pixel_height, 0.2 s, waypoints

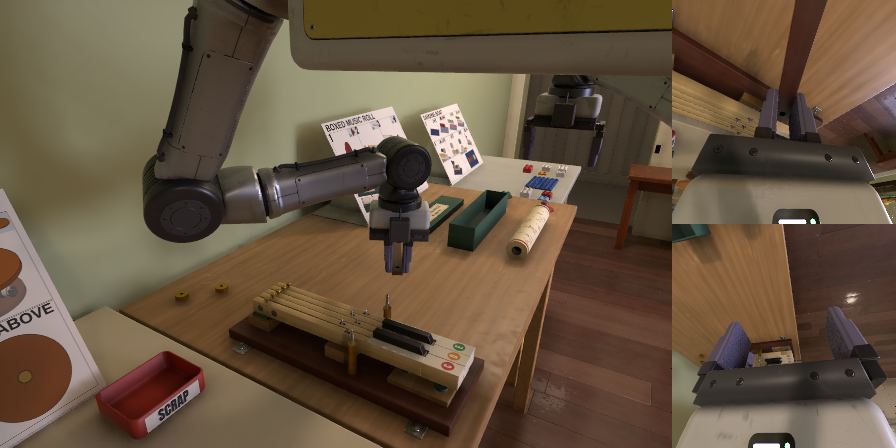R 397 184 777, 0 100 0, 84 0 -54, 94. L 100 342 673, 0 100 0, 99 0 -10, 18. Camera 455, -1 37 93, 100 1 0

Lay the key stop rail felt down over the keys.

R558154270 L389266121499516501495
